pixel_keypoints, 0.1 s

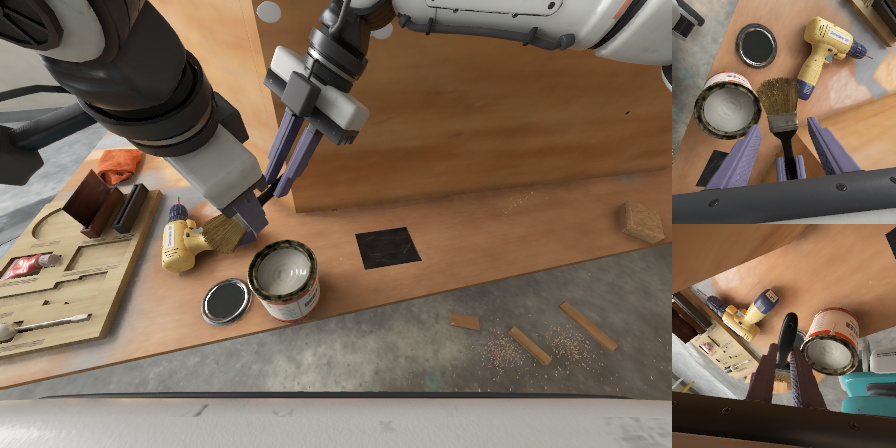R -96 -66 362, -51 67 54, 74 66 -13, 19. L -138 -26 324, -11 30 95, -73 -67 13, 66. Base. Head 0 51. Camera 1365, 0 -62 -78

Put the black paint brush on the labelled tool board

R473334498436432495444444501 L374415568388451544427506546 B500500500
